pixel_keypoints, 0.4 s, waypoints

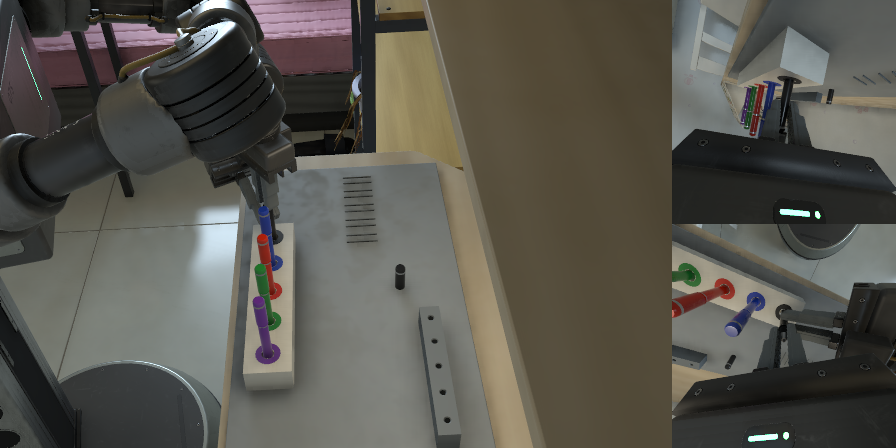R -102 -40 1064, 4 72 70, -61 -53 59, 11. L -105 -17 1099, 42 88 -24, 89 -34 30, 12. Base. Camera 1742, -4 -72 -70

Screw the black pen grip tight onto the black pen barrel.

R421362499439470496422446504 L401382500445474502416490498
